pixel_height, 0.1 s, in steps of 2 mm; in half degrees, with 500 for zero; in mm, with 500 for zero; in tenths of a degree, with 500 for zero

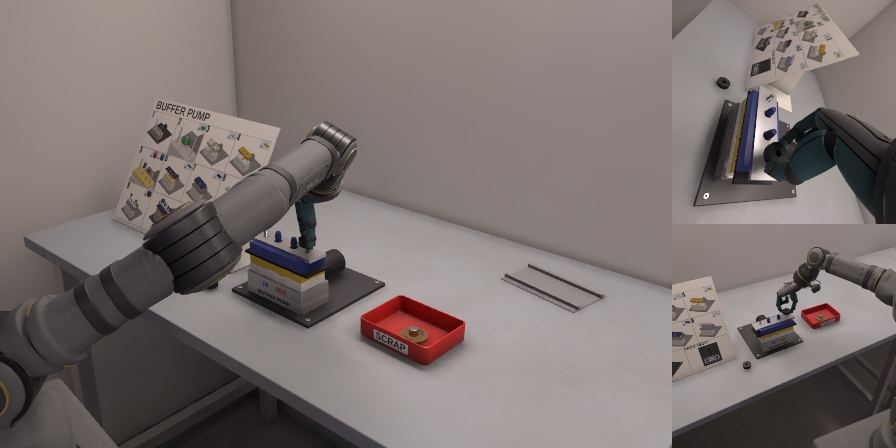R -50 471 1071, 0 100 1, -27 0 96, 13, tips 13 22 104, 13 56 105, 5 38 52. Base. Camera 1459, 0 38 92, 100 0 0

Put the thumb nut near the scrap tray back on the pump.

R307241490500500500487t502519494i503481493m500500500 B500500500
